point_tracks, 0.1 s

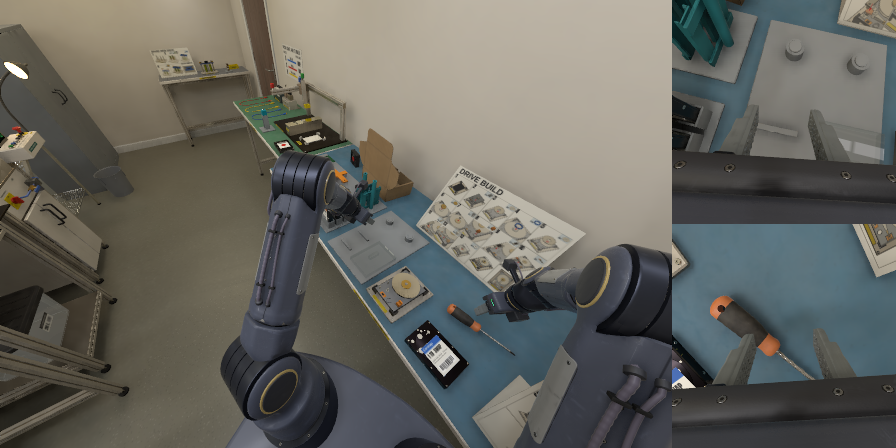R 458 258 667, -1 55 84, 100 -5 4, 58. L 117 -25 877, 49 23 84, 65 54 -53, 50. Camera 736, 0 -70 -72
0: (516.4, 299.1, 0.566)
1: (476.0, 310.5, 0.665)
2: (501.5, 308.9, 0.668)
10: (351.9, 207.6, 0.776)
11: (371.6, 221.5, 0.858)
12: (358.6, 211.9, 0.896)

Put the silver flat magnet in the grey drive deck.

0: (543.1, 308.2, 0.551)
1: (497.1, 314.8, 0.656)
2: (524.7, 316.1, 0.653)
10: (352.0, 207.7, 0.776)
11: (371.7, 221.5, 0.858)
12: (358.7, 212.0, 0.896)
